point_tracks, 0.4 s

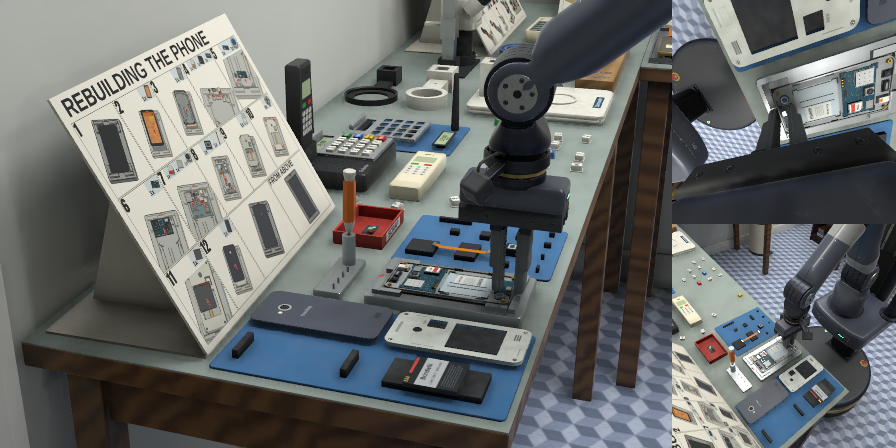R 193 62 1138, 1 92 39, -94 -13 32, 13. Base. Camera 537, -2 -92 -39
0: (514.5, 177.6, 1.091)
1: (523.2, 280.8, 1.133)
2: (493.5, 276.5, 1.144)
base: (0.000, 0.000, 0.000)

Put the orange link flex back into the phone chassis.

0: (514.7, 172.6, 1.089)
1: (523.5, 276.3, 1.131)
2: (493.7, 272.1, 1.141)
